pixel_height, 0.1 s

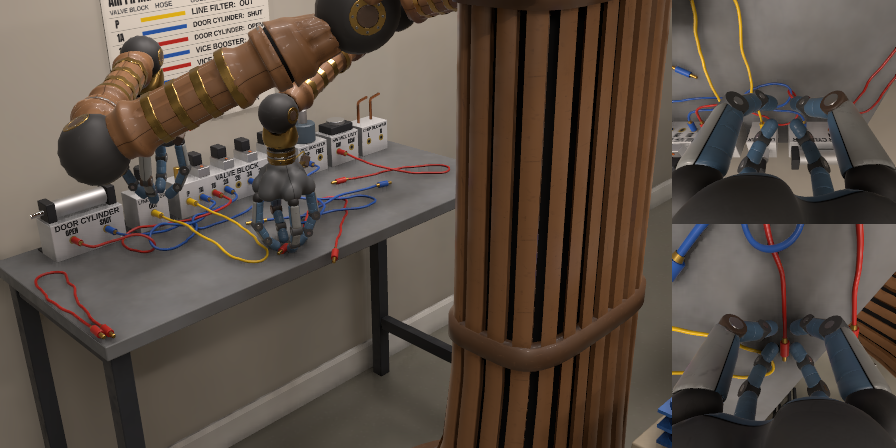R -137 748 1649, 0 100 0, 38 0 -93, 32, tips 0 -26 179, 26 0 179, 0 26 179, -26 0 179. L -402 618 1639, -3 100 3, -4 3 -100, 33, tips 0 26 179, 26 0 179, 0 -27 179, -27 0 179. Base. Camera 766, -2 40 92, 100 4 0

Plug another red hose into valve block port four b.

R287241014500500500492t500504500i495500500m500495500r505500500 L156189148500500500501t500500500i500500500m500500500r500500500 B500500500
